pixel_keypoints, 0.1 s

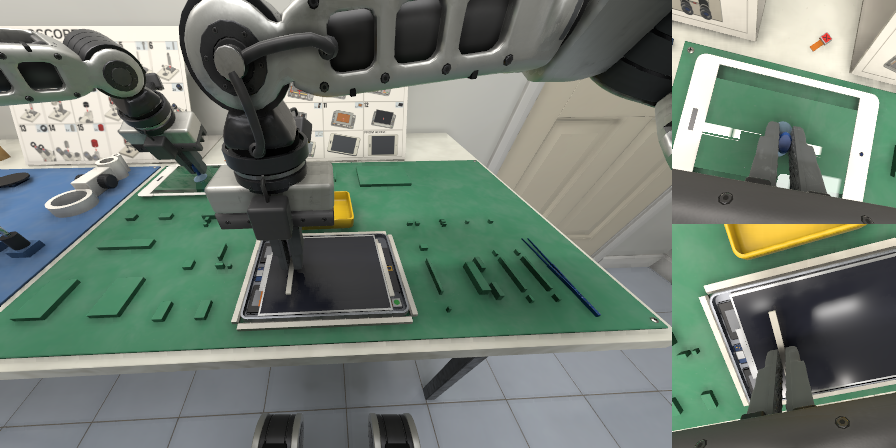R -58 44 287, 1 75 66, 100 -4 3, 6. L -300 -122 481, -2 39 92, 100 -3 3, 11. Base. Head 0 41. Camera 259, 0 -75 -66

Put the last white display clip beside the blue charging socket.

R402430518417553514440551515 L322349507366416504356417505 B500500500
